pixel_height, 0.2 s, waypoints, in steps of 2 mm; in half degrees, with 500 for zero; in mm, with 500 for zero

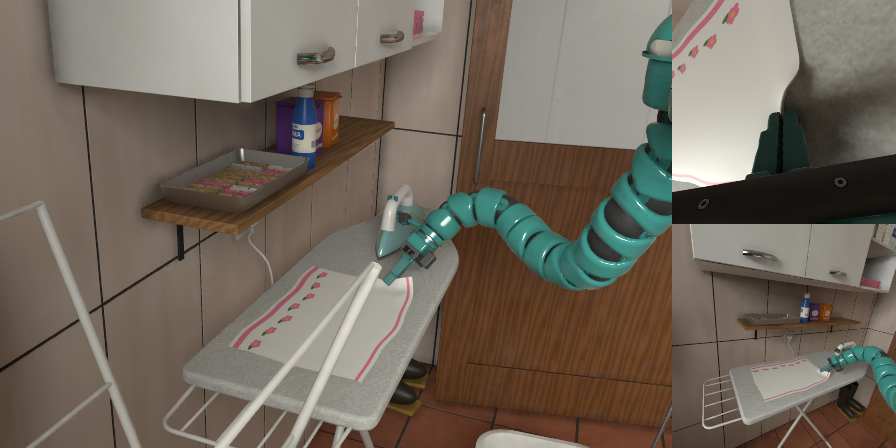R 153 669 1427, -66 71 -24, 29 54 79, 2. Camera 1567, 1 35 94, 100 -4 0

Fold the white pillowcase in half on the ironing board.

R388278450505500498498
